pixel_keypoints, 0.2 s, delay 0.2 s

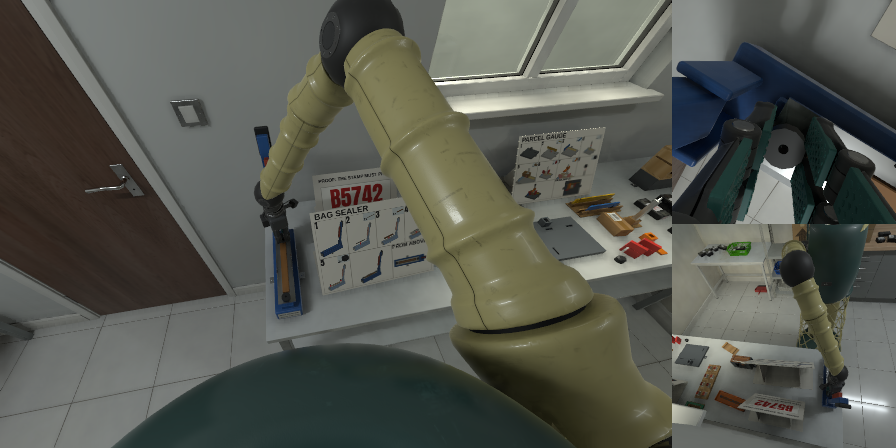R -198 38 945, -3 56 83, 41 76 -50, 23. Base. Head -8 49. Camera 848, 0 -65 -76

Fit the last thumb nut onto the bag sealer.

R439486499445505504446524495 B500500500 E499499
